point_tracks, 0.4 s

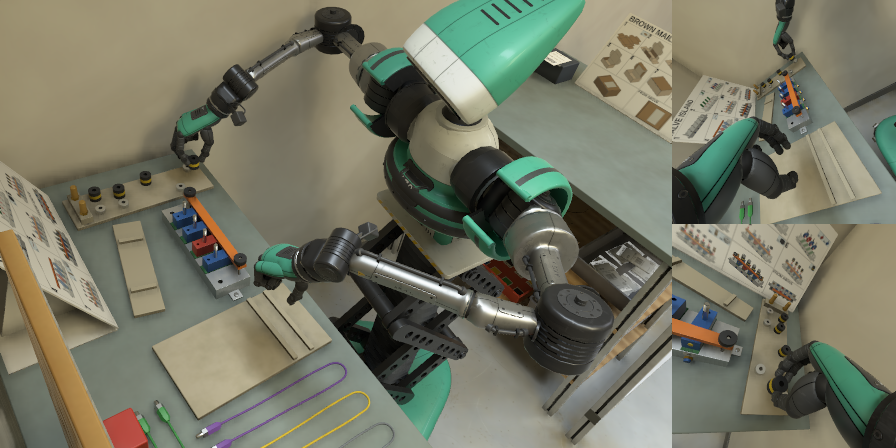R -340 -158 1351, -17 71 68, -95 8 -31, 18, tips 15 29 124, 24 62 126, 6 62 125, -10 40 58, -21 40 53. L -96 117 1011, -18 71 68, 71 57 -41, 34, tips 15 -23 124, 23 -71 125, 6 -71 125, -10 -40 66, -21 -39 60. Base. Camera 1801, 16 -71 -68
0: (192.4, 114.5, 1.269)
1: (200.8, 156.4, 1.357)
2: (184.3, 157.1, 1.345)
3: (0.015, 0.029, 0.124)
4: (0.024, 0.062, 0.126)
5: (0.006, 0.062, 0.125)
6: (-0.010, 0.040, 0.058)
7: (-0.021, 0.040, 0.053)
10: (289.5, 242.7, 0.929)
11: (291.3, 298.2, 1.000)
12: (271.1, 279.6, 1.022)
13: (0.015, -0.023, 0.124)
14: (0.023, -0.071, 0.125)
15: (0.006, -0.071, 0.125)
16: (-0.010, -0.040, 0.066)
17: (-0.021, -0.039, 0.060)
base: (0.000, 0.000, 0.000)

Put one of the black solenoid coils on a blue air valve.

0: (198.7, 124.3, 1.195)
1: (203.7, 167.9, 1.282)
2: (193.2, 168.9, 1.273)
3: (0.016, 0.038, 0.122)
4: (0.022, 0.056, 0.124)
5: (0.006, 0.059, 0.124)
6: (-0.010, 0.041, 0.057)
7: (-0.021, 0.041, 0.052)
10: (289.4, 242.8, 0.929)
11: (291.2, 298.3, 1.000)
12: (271.0, 279.7, 1.022)
13: (0.015, -0.022, 0.124)
17: (-0.022, -0.039, 0.059)
